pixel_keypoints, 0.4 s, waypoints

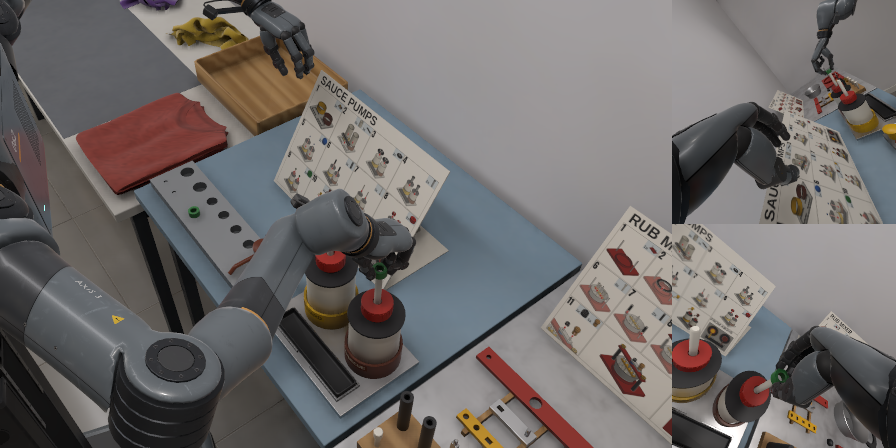R 73 71 1058, 1 67 74, 82 -43 38, 17, tips 17 28 123, 25 63 125, 6 61 124, -14 43 56. L -90 -319 1332, 29 81 52, -71 -19 68, 40, tips 16 -18 124, 26 -75 125, 6 -75 125, -13 -40 67. Base. Camera 1967, 0 -68 -74

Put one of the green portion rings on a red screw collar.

R546494505538572507548562502t502511497i499493498m500496499r500500500 L436183500445268502466269498t500500500i500500500m500500500r500500500 B500500500
